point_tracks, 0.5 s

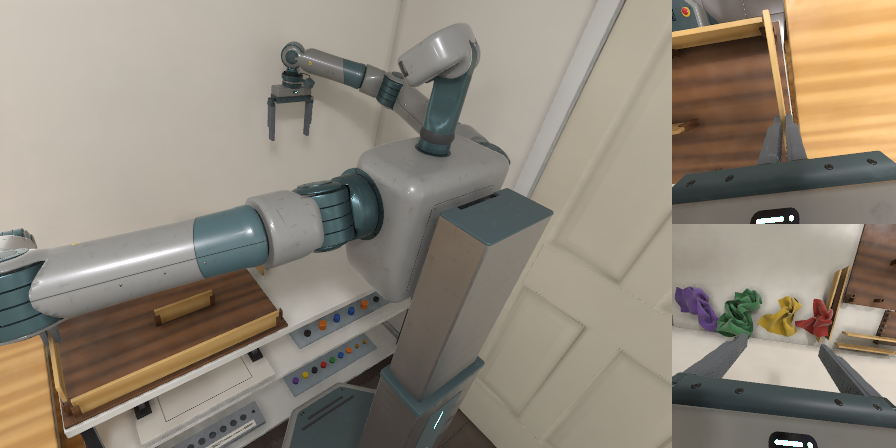R -164 -317 1297, -12 82 56, -80 25 -54, 128. L -656 261 848, -12 82 55, -80 25 -55, 7. Base. Camera 855, 12 -82 -56
0: (290.2, 98.7, 1.230)
1: (306.2, 130.6, 1.337)
2: (269.7, 135.7, 1.257)
10: (32.9, 299.5, 0.781)
11: (43.0, 338.9, 0.840)
12: (57.4, 333.9, 0.855)
base: (0.000, 0.000, 0.000)

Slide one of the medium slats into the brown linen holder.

0: (290.2, 98.7, 1.230)
1: (306.1, 130.6, 1.337)
2: (269.7, 135.7, 1.257)
10: (34.5, 303.2, 0.787)
11: (46.3, 341.4, 0.848)
12: (57.0, 337.7, 0.859)
